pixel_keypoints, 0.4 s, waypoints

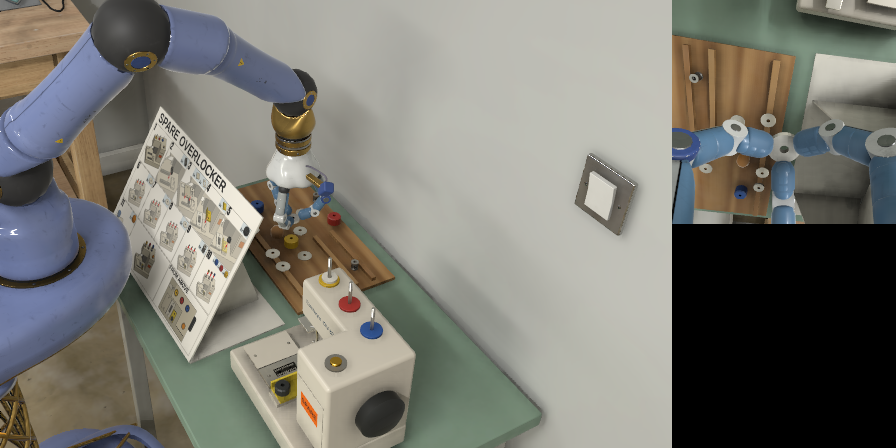R -77 -10 1395, -4 79 61, -99 7 -16, 18, tips 0 -17 133, 15 8 134, -15 8 133. Base. Camera 1037, 4 -79 -61

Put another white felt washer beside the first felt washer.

R487417395492511398478510403t500504497i491495494m510496495
